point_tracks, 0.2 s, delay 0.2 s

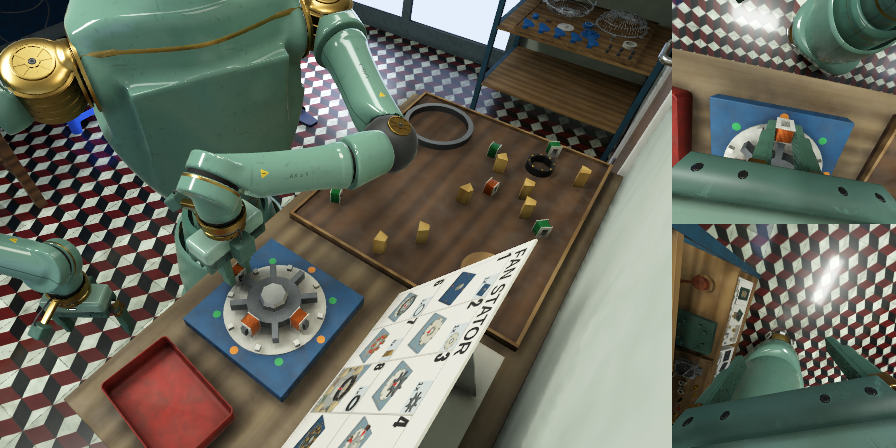R -478 205 911, -1 66 76, -100 -2 0, 110. L -164 80 752, -1 65 76, 63 -58 51, 23. Base. Camera 1491, 1 -66 -75
0: (72.4, 292.5, 0.821)
1: (130.0, 325.3, 0.911)
2: (65.5, 324.0, 0.912)
10: (223.5, 223.8, 0.661)
11: (245.4, 262.8, 0.763)
12: (226.3, 279.2, 0.741)
base: (0.000, 0.000, 0.000)

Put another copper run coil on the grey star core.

0: (72.5, 292.6, 0.821)
1: (130.1, 325.3, 0.911)
2: (65.6, 324.0, 0.911)
10: (224.3, 225.2, 0.660)
11: (244.1, 265.8, 0.759)
12: (229.5, 278.5, 0.742)
